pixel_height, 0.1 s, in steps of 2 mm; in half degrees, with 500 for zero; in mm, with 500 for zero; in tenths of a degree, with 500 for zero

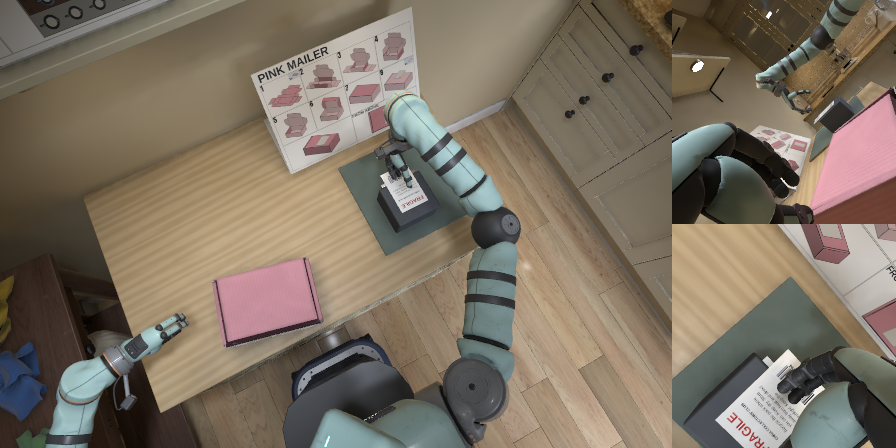R 154 909 364, 33 69 -65, -31 73 61, 58, tips 12 4 105, 18 75 106, 3 75 105. L -344 925 24, 42 82 38, -61 57 -55, 17, tips 13 -25 105, 18 -54 105, 4 -54 105. Base. Camera 1940, 0 96 27, 100 0 0

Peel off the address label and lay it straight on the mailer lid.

R401178516500500500501t500500500i500499500m500500500 L179326508500500500501t500500500i501500501m500500500 B500500500
